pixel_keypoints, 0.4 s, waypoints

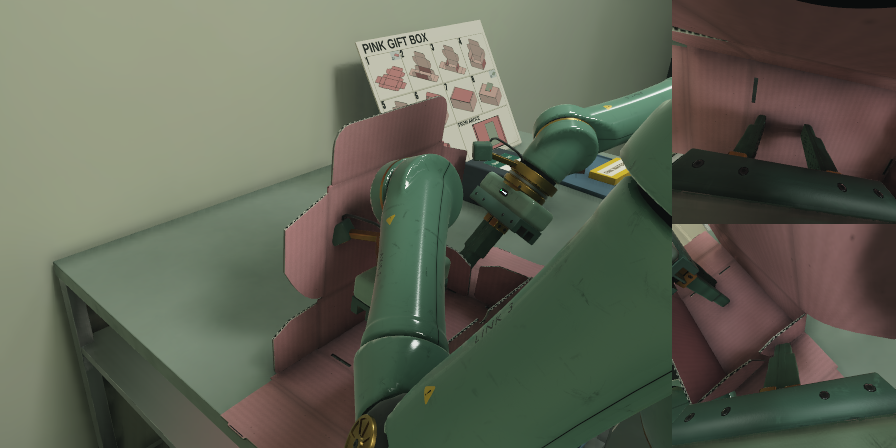R 181 52 837, -59 78 20, -29 -44 85, 0. L 66 149 710, -7 86 51, 72 -31 62, 50. Base. Camera 1290, 1 -89 -45

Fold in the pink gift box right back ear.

R672466460615572477611560478 L567573505575675505534717502 B500500499
